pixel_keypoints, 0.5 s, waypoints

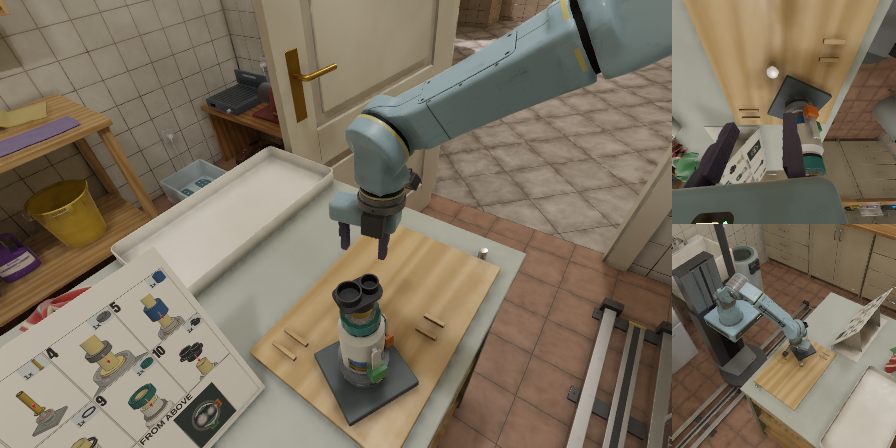R 70 42 563, 4 80 60, 91 22 -36, 53. Camera 603, -9 -73 -68

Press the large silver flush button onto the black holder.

R541527652520597622559609636
